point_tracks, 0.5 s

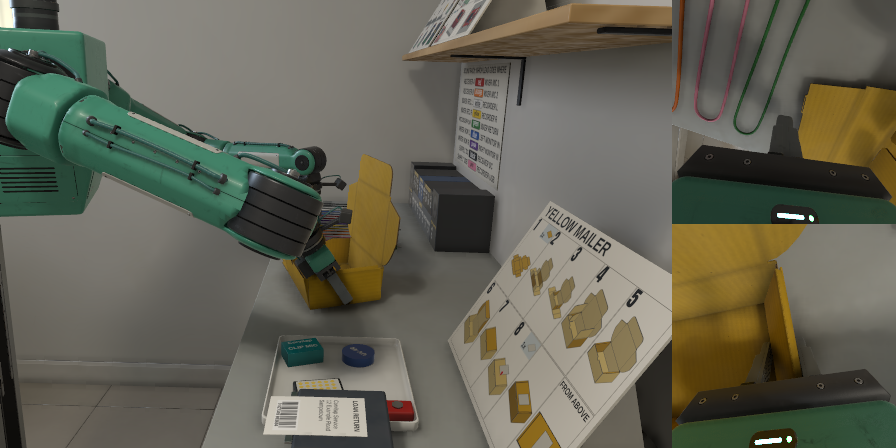R 14 142 1164, 50 79 36, 25 26 -93, 33. L -75 38 1522, -3 97 26, 24 26 -94, 0. Base. Camera 457, 3 -97 -25
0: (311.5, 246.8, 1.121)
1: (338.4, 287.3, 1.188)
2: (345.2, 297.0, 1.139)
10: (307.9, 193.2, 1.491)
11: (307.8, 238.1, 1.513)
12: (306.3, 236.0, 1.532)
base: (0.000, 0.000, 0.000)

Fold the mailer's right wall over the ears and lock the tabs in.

0: (310.5, 247.9, 1.122)
1: (339.5, 288.5, 1.184)
2: (345.0, 296.0, 1.145)
10: (307.8, 193.1, 1.492)
11: (307.7, 238.0, 1.513)
12: (306.2, 235.7, 1.533)
